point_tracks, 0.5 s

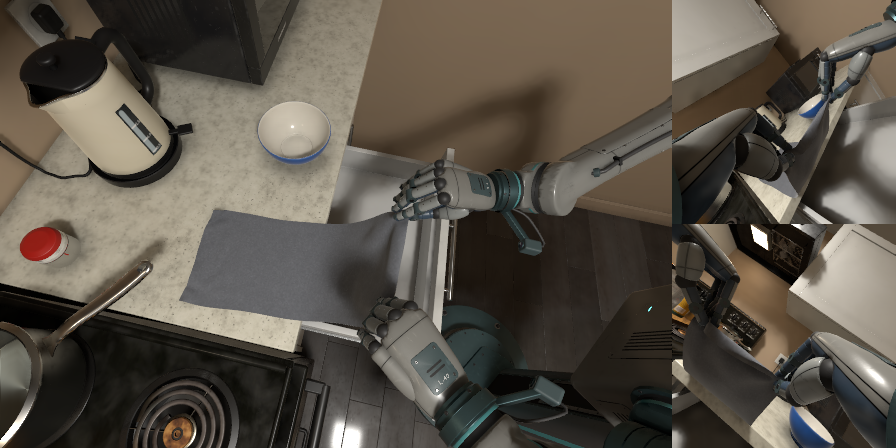R 105 -16 484, -80 28 54, -60 -28 -75, 0, tips 15 42 123, 21 53 121, 4 49 124, -13 47 120, -28 49 106. L 67 123 421, -31 -3 95, 49 85 18, 0, tips 17 -46 122, 21 -61 122, 3 -49 124, -13 -49 120, -28 -51 106. Camera 1480, 5 -39 -92
0: (481.1, 186.7, 0.420)
1: (404.0, 214.9, 0.492)
2: (398.4, 211.0, 0.477)
3: (0.015, 0.042, 0.123)
4: (0.021, 0.053, 0.121)
5: (0.004, 0.049, 0.124)
6: (-0.013, 0.047, 0.120)
7: (-0.028, 0.049, 0.106)
10: (439.3, 349.1, 0.307)
11: (387.1, 318.5, 0.423)
12: (380.4, 306.8, 0.419)
13: (0.017, -0.046, 0.122)
14: (0.021, -0.061, 0.122)
15: (0.003, -0.049, 0.124)
16: (-0.013, -0.049, 0.120)
17: (-0.028, -0.051, 0.106)

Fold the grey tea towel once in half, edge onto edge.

0: (508.2, 182.3, 0.401)
1: (424.0, 212.0, 0.473)
2: (418.8, 207.9, 0.459)
3: (0.017, 0.063, 0.113)
4: (0.020, 0.043, 0.117)
5: (0.005, 0.041, 0.120)
10: (471.6, 352.6, 0.289)
11: (408.2, 320.0, 0.405)
12: (401.4, 307.7, 0.401)
13: (0.017, -0.062, 0.113)
14: (0.020, -0.052, 0.120)
15: (0.004, -0.042, 0.121)
17: (-0.028, -0.051, 0.107)
